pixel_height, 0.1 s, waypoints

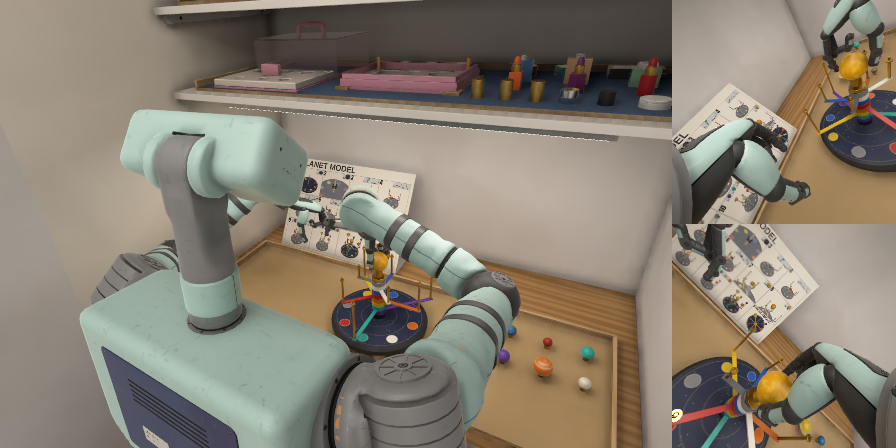R 68 540 818, 0 100 0, 54 0 84, 30, tips 15 9 105, 11 67 106, 5 37 59. L -84 542 946, 8 98 -15, -89 0 -46, 32, tips 13 -9 105, 13 -69 105, 5 -36 63. Base. Camera 737, -3 48 88, 100 6 0

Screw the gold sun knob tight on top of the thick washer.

R377258198499500501501t487500500i513500500m500500499 L315234195501498500501t500501500i500500500m500500500 B500501500
